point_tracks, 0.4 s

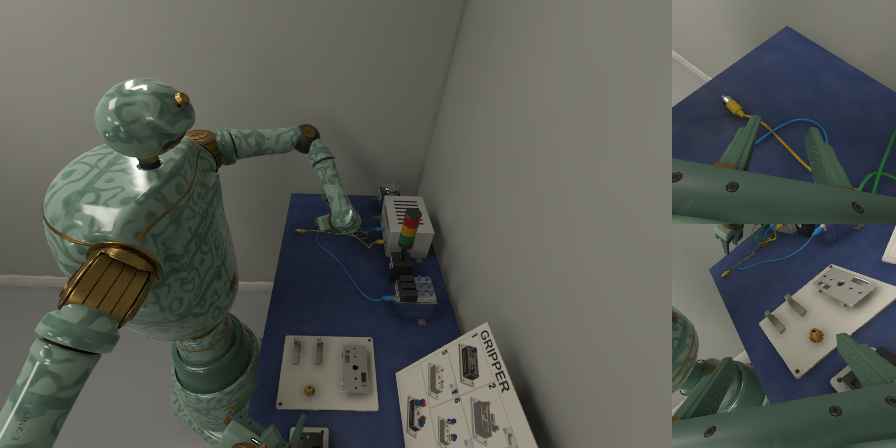R -124 377 638, 23 -17 96, 87 47 -12, 110. L -41 -13 1152, -35 0 94, 90 -27 33, 49. Base. Camera 835, 3 -75 -66
0: (245.8, 457.2, 0.523)
1: (248.5, 388.3, 0.646)
2: (302.0, 422.3, 0.630)
10: (335.1, 219.1, 1.040)
11: (332.3, 216.9, 1.164)
12: (315.3, 222.0, 1.141)
base: (0.000, 0.000, 0.000)

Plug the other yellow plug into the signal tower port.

0: (245.8, 457.1, 0.523)
1: (248.5, 388.3, 0.646)
2: (302.0, 422.3, 0.630)
10: (334.1, 214.4, 1.058)
11: (323.5, 214.0, 1.175)
12: (309.5, 222.1, 1.139)
